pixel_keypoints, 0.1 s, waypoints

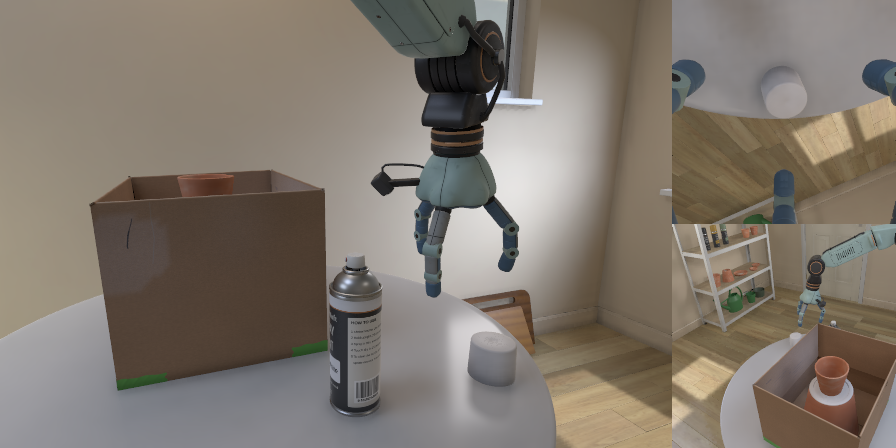R 156 52 537, 8 92 37, 58 -35 74, 114, tips 0 -65 147, 56 32 147, -57 33 147. Camera 337, 0 -98 -21

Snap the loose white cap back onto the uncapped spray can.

R627451517606615527646542516t500499500i501501500m500500500
